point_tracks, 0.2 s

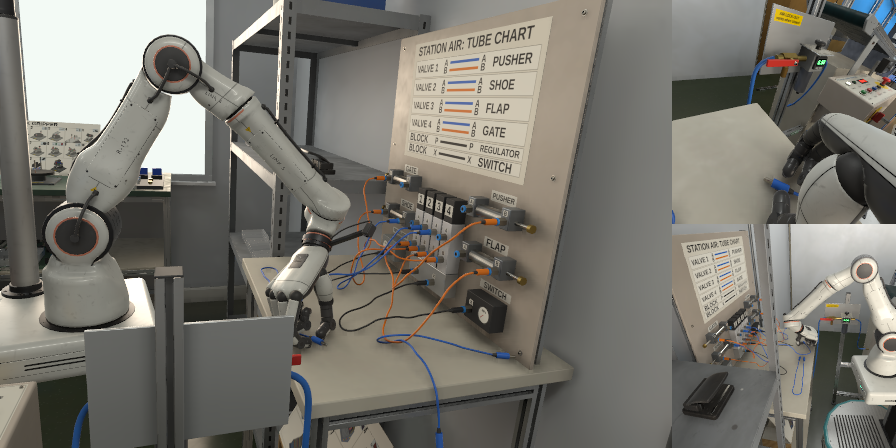R -43 237 917, 16 99 7, -61 15 -78, 9, tips 24 45 154, 25 89 156, 9 62 106, -14 57 94, -31 56 84. Base. Camera 1311, 8 -97 -24
0: (303.0, 283.9, 0.909)
1: (317.6, 340.9, 0.928)
2: (308.2, 346.0, 0.906)
3: (0.024, 0.045, 0.154)
4: (0.025, 0.089, 0.156)
5: (0.009, 0.062, 0.106)
6: (-0.014, 0.057, 0.094)
7: (-0.031, 0.056, 0.084)
base: (0.000, 0.000, 0.000)

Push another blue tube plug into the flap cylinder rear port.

0: (303.1, 283.8, 0.908)
1: (317.8, 340.8, 0.927)
2: (308.2, 346.0, 0.905)
3: (0.024, 0.045, 0.155)
4: (0.025, 0.089, 0.157)
5: (0.009, 0.062, 0.105)
7: (-0.030, 0.056, 0.084)
